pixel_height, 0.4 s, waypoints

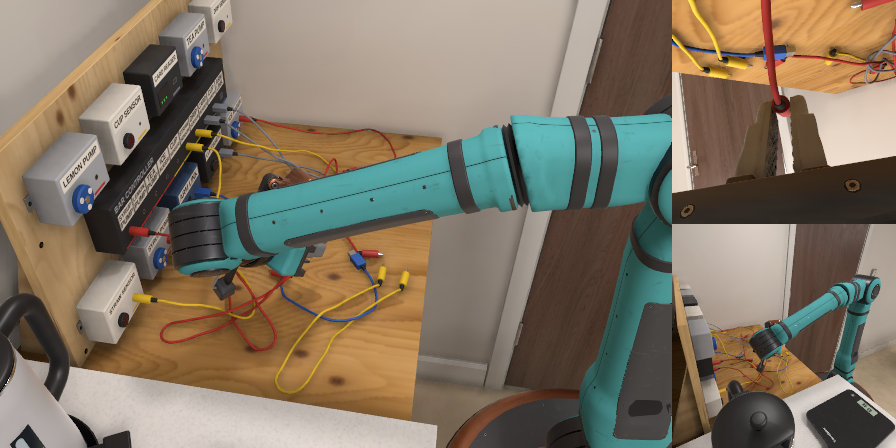R -41 639 702, 55 60 58, -73 0 68, 12. Camera 738, -1 65 76, 100 1 0

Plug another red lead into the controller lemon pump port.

R287217147501442501488
